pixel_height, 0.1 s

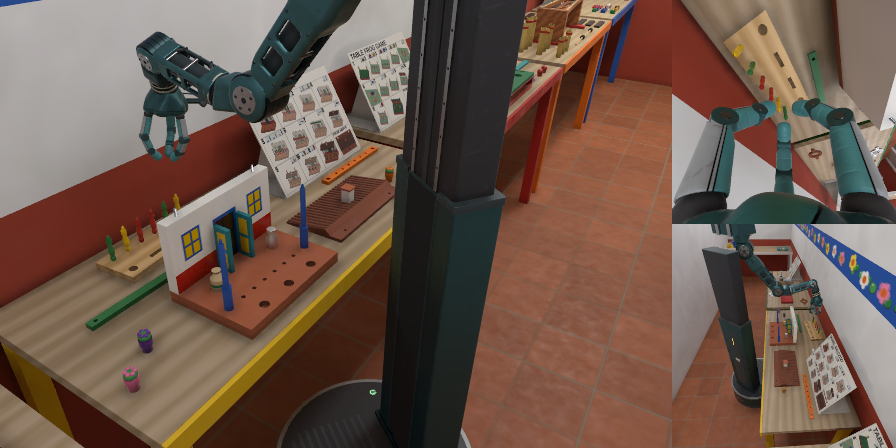R -390 531 1169, -9 98 -16, 7 -16 -99, 23, tips 0 -20 152, 17 10 153, -17 10 153. Base. Camera 774, 0 53 85, 100 0 0

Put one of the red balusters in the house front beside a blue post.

R151153239499490503501t500500500i500501500m500501500 B500500500
